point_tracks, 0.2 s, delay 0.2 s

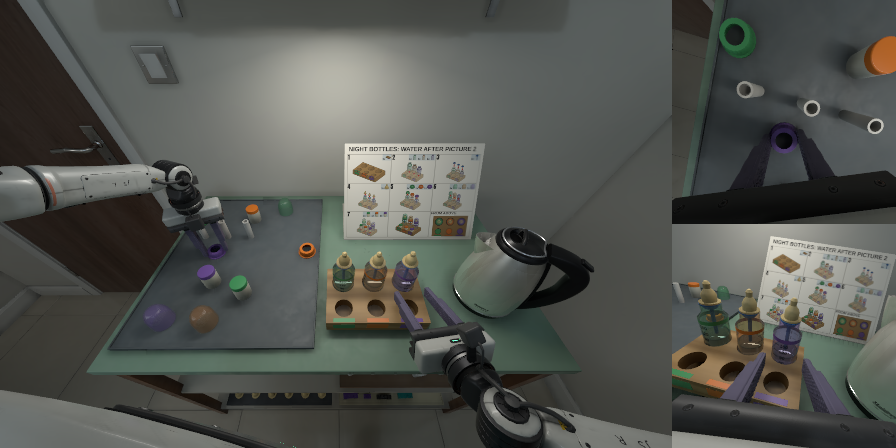R 181 169 524, -13 -32 94, 99 -10 10, 63. L -369 76 685, 0 72 70, 91 -29 30, 45. Base. Head 12 44. Camera 557, 0 -72 -69
0: (442.2, 336.1, 0.411)
1: (395.4, 297.8, 0.520)
2: (429.4, 293.1, 0.528)
10: (197.4, 219.3, 0.601)
11: (225.4, 244.6, 0.694)
12: (202.6, 251.4, 0.675)
base: (0.000, 0.000, 0.000)
head: (0.208, 0.768)

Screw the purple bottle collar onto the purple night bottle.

0: (441.4, 334.1, 0.414)
1: (395.0, 296.4, 0.522)
2: (428.8, 291.8, 0.531)
10: (196.4, 217.3, 0.596)
11: (224.3, 243.1, 0.689)
12: (202.3, 249.7, 0.670)
head: (0.206, 0.767)
